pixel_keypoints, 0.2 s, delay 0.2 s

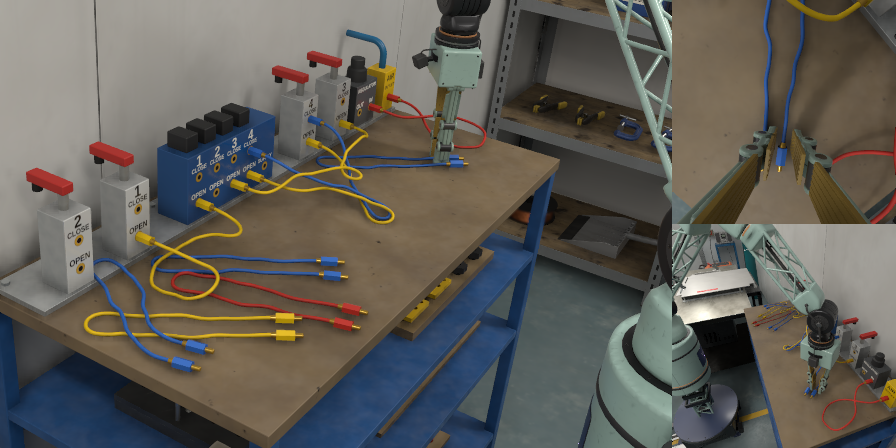R 223 -157 1974, -8 87 48, -12 -49 86, 24. Base. Camera 823, 9 -87 -48

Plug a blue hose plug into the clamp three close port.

R620311501615395501610383501 B500500500
